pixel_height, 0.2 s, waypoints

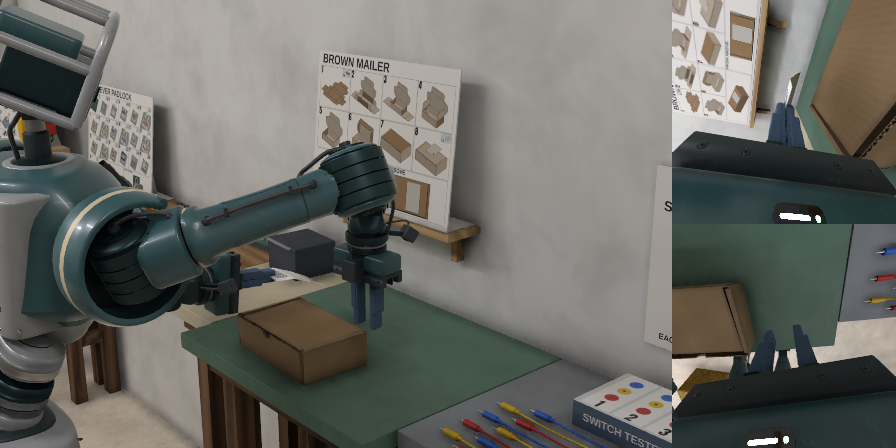R 38 634 1500, 0 100 0, 71 0 -70, 26. L -143 633 1712, 81 10 58, -9 99 -6, 0. Base. Camera 768, -1 30 95, 100 2 0

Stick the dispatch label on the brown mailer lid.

R367318133 L273284133500500500501 B500500500
